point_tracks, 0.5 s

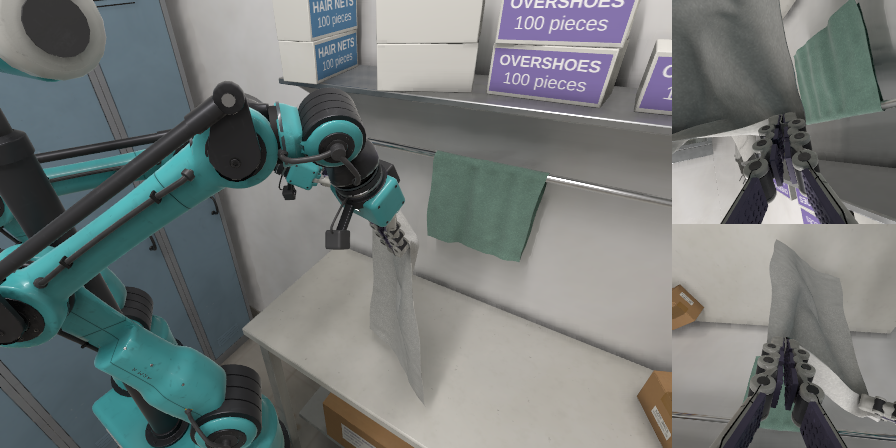R 96 33 599, 40 54 75, -67 -39 63, 1. L 63 -65 761, 92 34 20, 3 -56 83, 1. Camera 868, -7 -83 -56
0: (370.3, 199.7, 0.509)
1: (400.2, 246.3, 0.592)
2: (389.8, 240.7, 0.605)
10: (311.0, 169.2, 0.737)
11: (366.0, 188.3, 0.770)
12: (366.4, 193.5, 0.752)

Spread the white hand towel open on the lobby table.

0: (417.8, 194.5, 0.511)
1: (446.2, 251.1, 0.578)
2: (438.7, 243.9, 0.593)
10: (381.3, 176.0, 0.734)
11: (438.4, 191.4, 0.750)
12: (439.5, 196.5, 0.733)
